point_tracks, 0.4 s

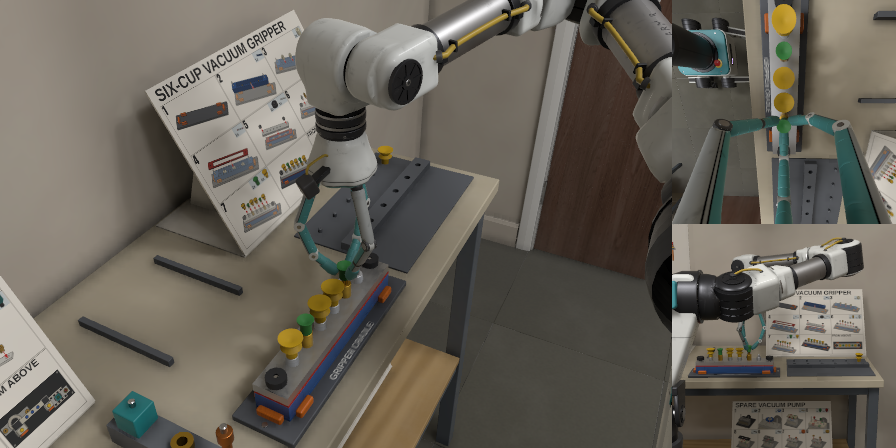R 12 58 873, 3 83 56, -52 -47 72, 14, tips 0 -13 199, 12 7 198, -11 6 198. Base. Camera 659, -2 -81 -59
0: (341.6, 190.0, 0.806)
1: (350.2, 272.5, 0.861)
2: (337.1, 259.8, 0.885)
3: (0.000, -0.013, 0.199)
4: (0.012, 0.007, 0.198)
5: (-0.011, 0.006, 0.198)
base: (0.000, 0.000, 0.000)

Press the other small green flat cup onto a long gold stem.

0: (341.7, 195.7, 0.812)
1: (347.6, 274.6, 0.871)
2: (339.9, 267.0, 0.886)
3: (0.000, -0.005, 0.195)
4: (0.000, 0.000, 0.193)
5: (0.000, 0.000, 0.193)
